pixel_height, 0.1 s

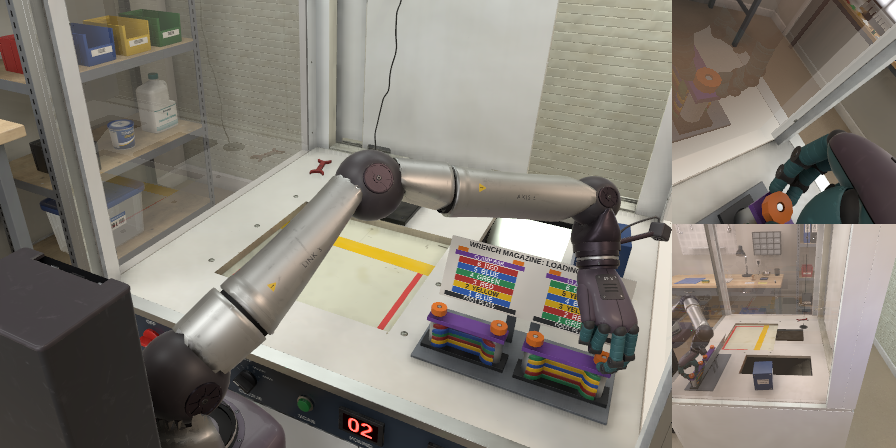R 412 606 678, 0 100 0, 4 0 -100, 20, tips 14 29 124, 24 65 125, 5 63 125, -10 41 59, -21 40 54. Base. Camera 693, 0 49 87, 100 -1 0

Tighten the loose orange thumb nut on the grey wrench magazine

R604356088500459500508t500495500i500505500m500505500r500501501l500499501 B500500500
